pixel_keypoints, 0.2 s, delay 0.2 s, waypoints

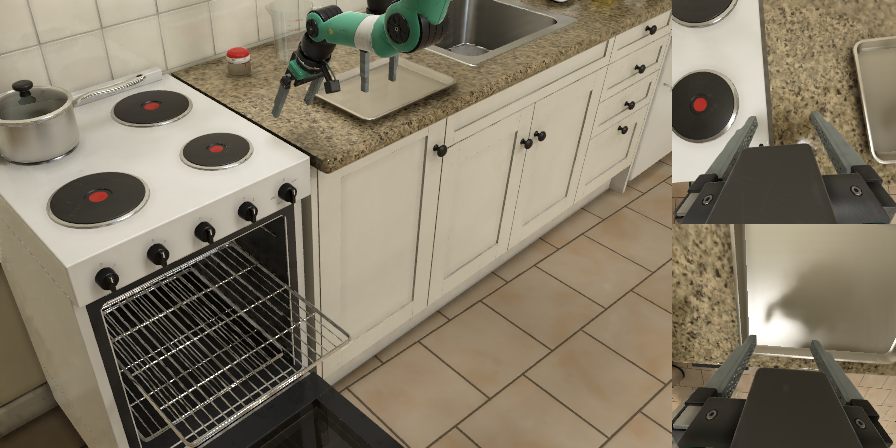R 102 -339 1574, 0 80 59, 75 -40 53, 80. L -95 -263 1468, -31 49 81, 75 -40 53, 80. Base. Camera 1643, 0 -81 -59

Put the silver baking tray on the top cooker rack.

R543212500526295500556277500 L471266500473312500438332500 B519403498
